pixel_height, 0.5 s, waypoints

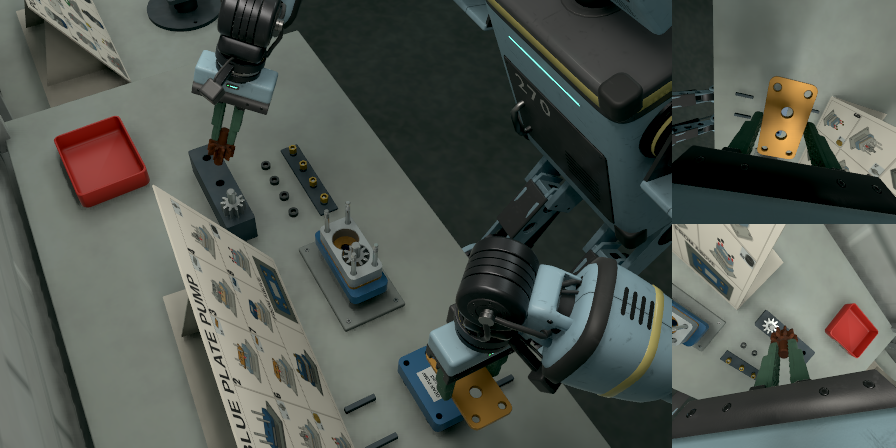R -179 765 770, -28 96 -9, -95 -27 14, 13. L 152 794 378, 0 100 0, -89 0 -45, 58. Base. Camera 992, -1 79 61, 100 1 0

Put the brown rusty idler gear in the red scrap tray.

R132104205469553521487 L468376198500500500490 B500500500
